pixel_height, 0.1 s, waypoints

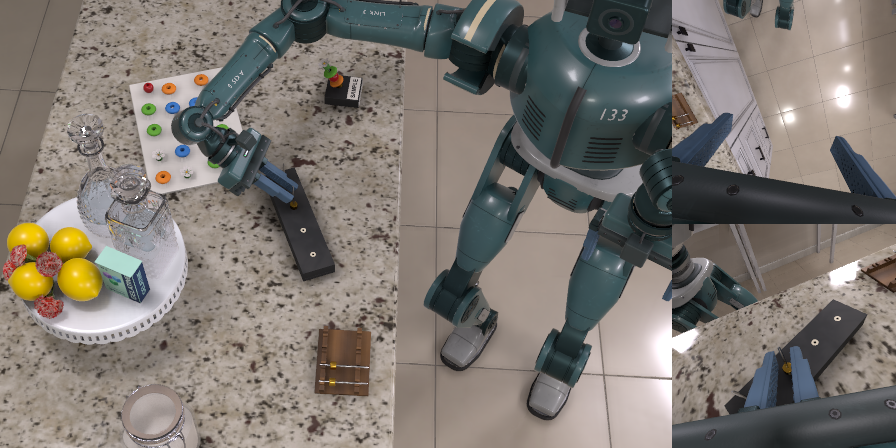R -82 1448 1064, 78 57 -25, -30 0 -95, 16. L 410 1173 726, 0 100 0, 84 0 -54, 110. Base. Camera 1526, 0 83 56, 100 0 0

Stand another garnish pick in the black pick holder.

R282179117501500500500 L628269353 B500500500
